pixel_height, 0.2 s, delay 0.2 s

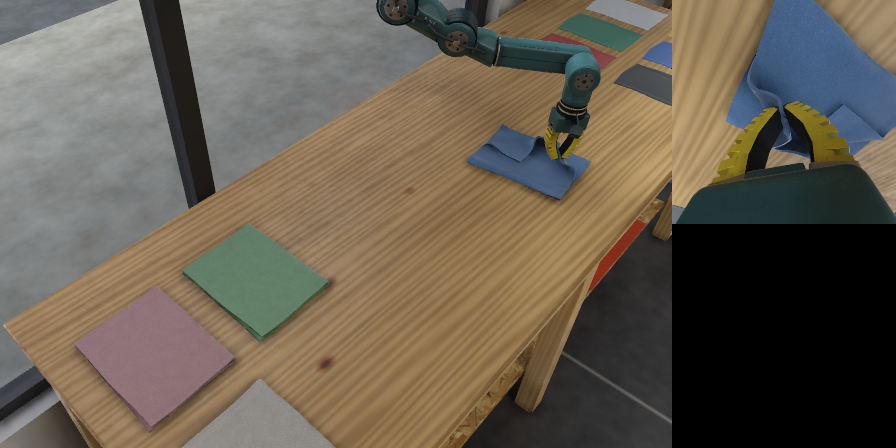R 551 982 1251, -1 100 0, -99 -1 -13, 3. Base. Camera 1026, -1 70 72, 100 1 0

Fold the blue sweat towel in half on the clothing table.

R574158025500500500517 B500500500
